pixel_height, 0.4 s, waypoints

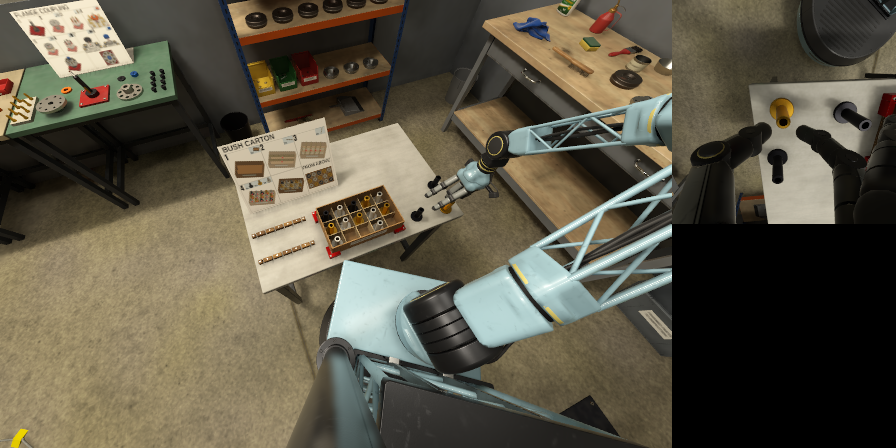R 495 780 493, -6 100 -2, -95 -6 -29, 32, tips 0 -29 176, 30 125 157, 0 27 178, -30 125 157. Base. Head 13 65. Camera 886, 0 90 43, 100 0 0

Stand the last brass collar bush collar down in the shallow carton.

R452200073500501500507t500496500i500500500m500504500r500500500 B500500500
